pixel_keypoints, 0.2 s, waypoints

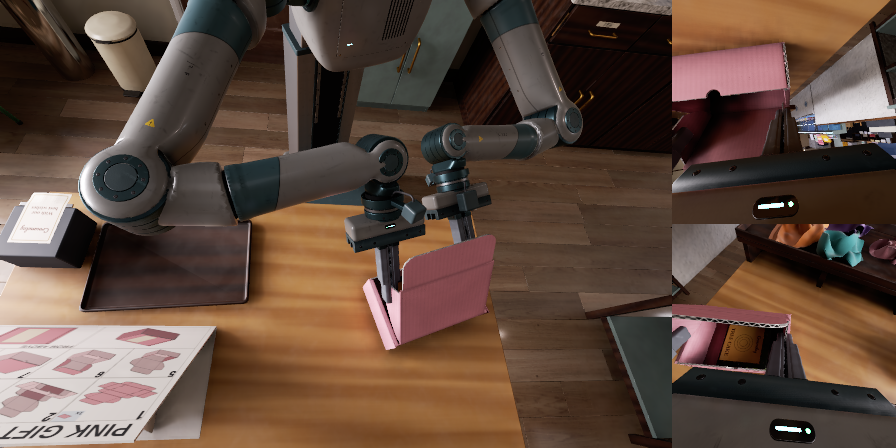R 103 133 573, 14 91 39, -95 23 -19, 2. L 280 90 630, 24 97 9, 93 -26 26, 2. Base. Camera 1482, 11 -43 -90

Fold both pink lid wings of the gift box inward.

R547519502559599504545605502 L620479502637559502626565500
